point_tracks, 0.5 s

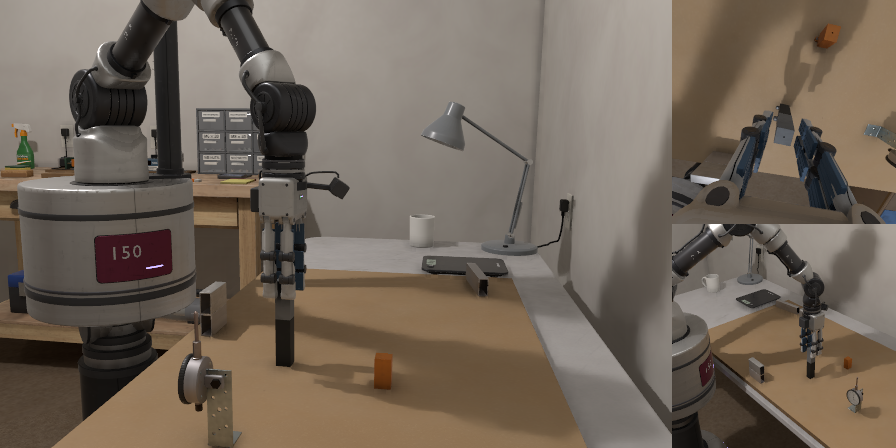R -78 86 929, -1 99 17, -21 16 -96, 41. Camera 373, 1 -99 -17
0: (282.9, 201.0, 0.909)
1: (289.0, 274.7, 0.958)
2: (277.4, 284.6, 0.900)

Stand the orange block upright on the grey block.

0: (320.1, 178.4, 0.873)
1: (327.2, 254.8, 0.931)
2: (315.1, 267.0, 0.854)
